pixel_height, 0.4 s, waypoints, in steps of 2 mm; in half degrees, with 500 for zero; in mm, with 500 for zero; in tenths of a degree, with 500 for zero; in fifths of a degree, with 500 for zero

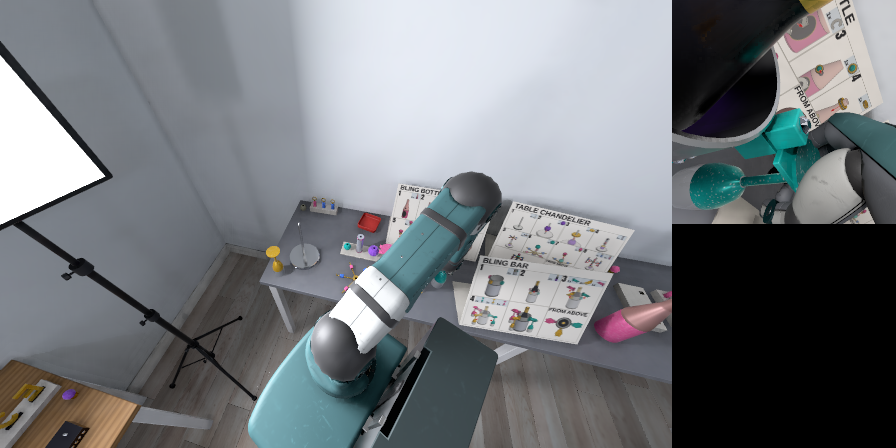R 445 835 501, 34 93 -14, 39 -1 92, 9, tips 15 31 123, 23 61 124, 6 48 123. Base. Head -52 49. Camera 993, 0 75 66, 100 0 0

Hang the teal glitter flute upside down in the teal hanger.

R450269078500500500491t501502500i500499500m500499500 B500500500
